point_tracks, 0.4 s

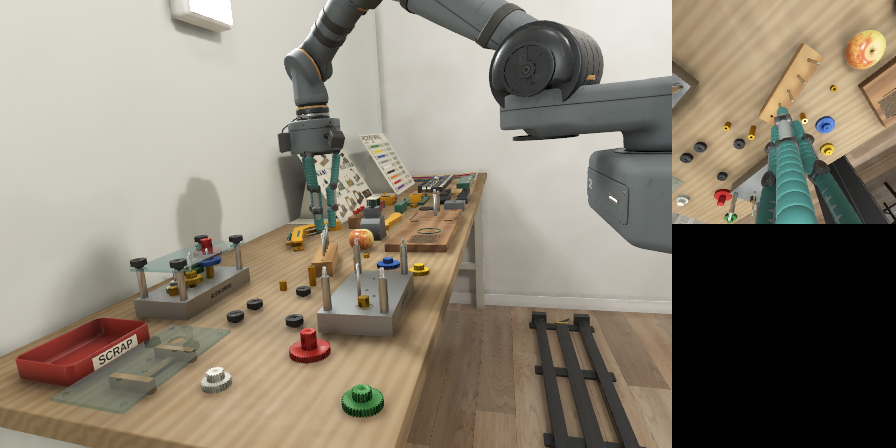R -25 -4 885, 9 98 18, 34 -20 92, 19. Base. Camera 1062, -8 -98 -19
0: (316.5, 160.5, 0.864)
1: (318.8, 223.0, 0.867)
2: (325.9, 219.1, 0.903)
base: (0.000, 0.000, 0.000)

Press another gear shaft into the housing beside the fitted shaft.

0: (314.7, 164.5, 0.865)
1: (316.8, 226.9, 0.869)
2: (324.0, 222.8, 0.905)
